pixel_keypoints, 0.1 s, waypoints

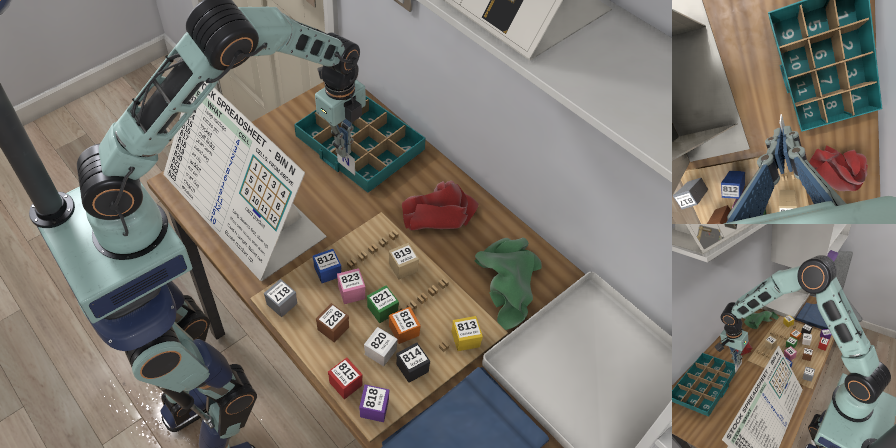R 17 -176 1746, 4 59 80, 75 -55 37, 1. Base. Camera 2251, -4 -60 -80

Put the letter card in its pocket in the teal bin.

R496307517496365517501361515 B500499500
